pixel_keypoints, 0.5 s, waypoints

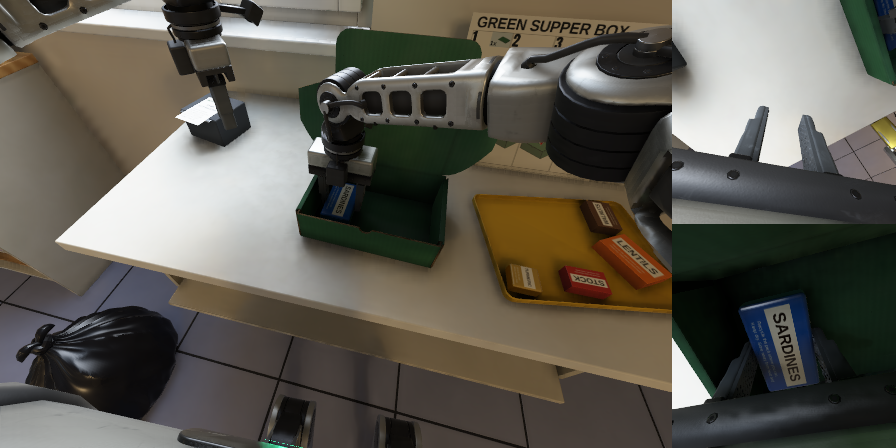R 11 -47 546, 0 64 77, 96 23 -18, 57. L -188 -186 470, 0 64 77, 46 69 -56, 34. Base. Camera 426, 0 -63 -77

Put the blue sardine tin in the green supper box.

R506399523483464522526478518 L364216501 B500500500
